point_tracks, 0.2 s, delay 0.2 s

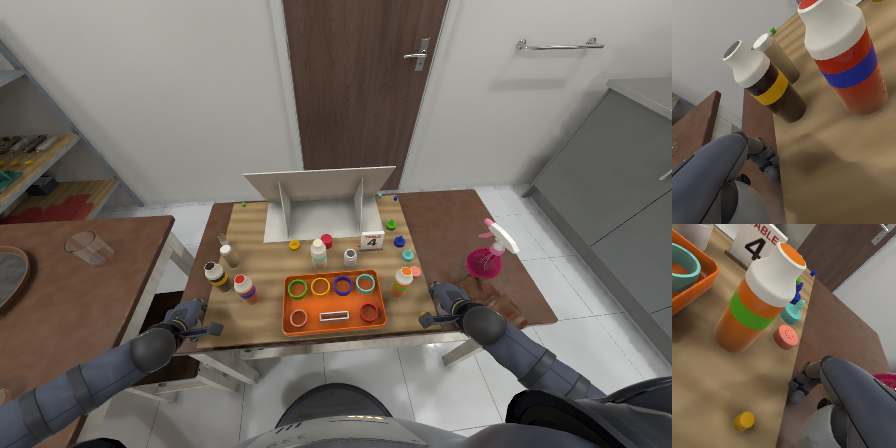R 279 238 692, 3 63 78, 1 -78 63, 59, tips 3 16 123, 13 97 123, 4 84 125, -10 40 65, -21 39 59. L -358 273 664, -4 64 77, 27 75 -61, 57, tips -4 -20 121, 14 -99 123, 4 -83 125, -10 -41 65, -21 -39 59. Base. Camera 701, 0 -64 -77
0: (447.7, 289.7, 0.598)
1: (437.3, 321.7, 0.667)
2: (430.5, 293.7, 0.717)
3: (0.003, 0.016, 0.123)
4: (0.013, 0.097, 0.123)
5: (0.004, 0.084, 0.125)
6: (-0.010, 0.040, 0.065)
7: (-0.021, 0.039, 0.059)
10: (183.8, 307.2, 0.572)
11: (202.5, 338.2, 0.641)
12: (203.9, 310.0, 0.687)
13: (-0.004, -0.020, 0.121)
14: (0.014, -0.099, 0.123)
15: (0.004, -0.083, 0.125)
16: (-0.010, -0.041, 0.065)
17: (-0.021, -0.039, 0.059)
base: (0.000, 0.000, 0.000)

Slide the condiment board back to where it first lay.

0: (457.6, 291.1, 0.600)
1: (445.7, 323.1, 0.668)
2: (437.0, 295.4, 0.718)
3: (0.015, 0.010, 0.125)
4: (0.024, 0.083, 0.125)
5: (0.006, 0.083, 0.125)
7: (-0.021, 0.039, 0.058)
10: (173.4, 310.9, 0.571)
11: (194.3, 342.2, 0.639)
12: (197.5, 312.6, 0.688)
13: (0.015, -0.010, 0.125)
14: (0.024, -0.085, 0.125)
15: (0.006, -0.084, 0.126)
17: (-0.021, -0.039, 0.058)
